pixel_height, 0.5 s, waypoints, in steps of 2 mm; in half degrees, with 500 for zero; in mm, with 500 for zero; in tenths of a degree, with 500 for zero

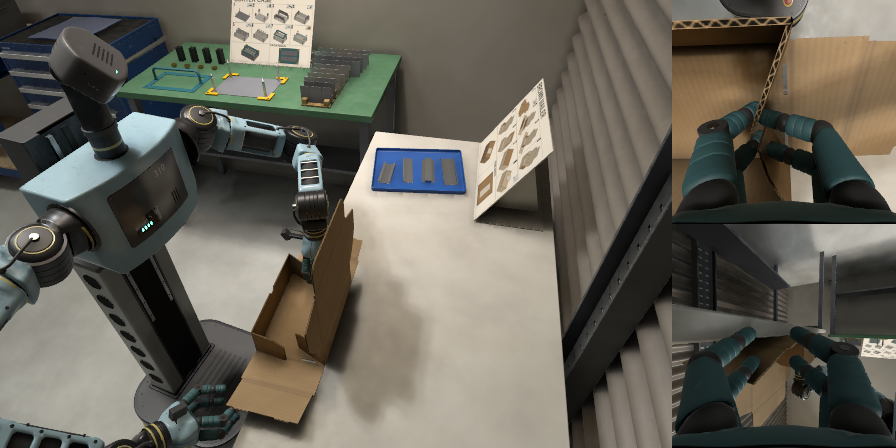R -285 876 430, 62 41 67, -74 2 67, 35, tips 18 -37 131, 19 14 131, -19 14 131, -19 -37 131. L -89 854 762, 0 100 -1, 30 1 95, 0, tips 18 -17 116, 19 -30 134, -19 -26 134, -19 -11 113. Base. Camera 1687, -4 67 74, 100 6 0

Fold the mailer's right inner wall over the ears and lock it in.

R227376440463449472501t500500500i500500500m500500500r500499500 L319271413503501500500t501490490i500524495m500520495r500491492 B500500500
